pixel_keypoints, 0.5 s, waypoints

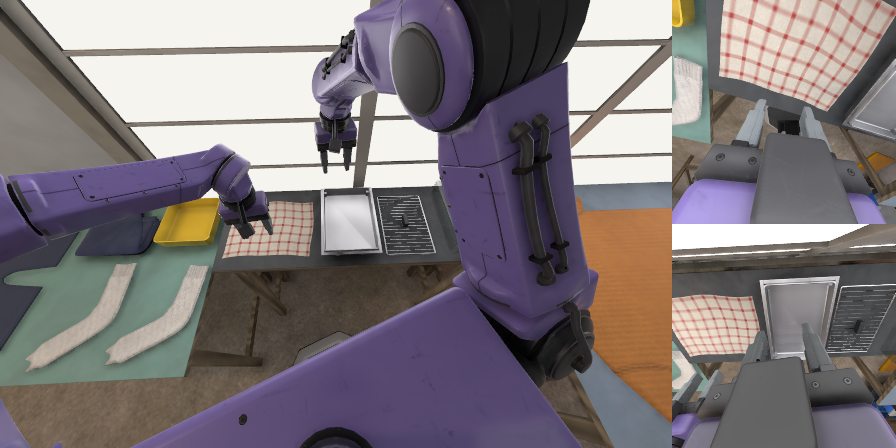R -1 -161 617, 1 55 84, 98 -16 9, 50. L -202 16 582, 0 54 84, 98 -16 10, 50. Camera 612, 0 -54 -84

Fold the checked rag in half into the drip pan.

R426399638425444621448443612 L412483575438520557413521567
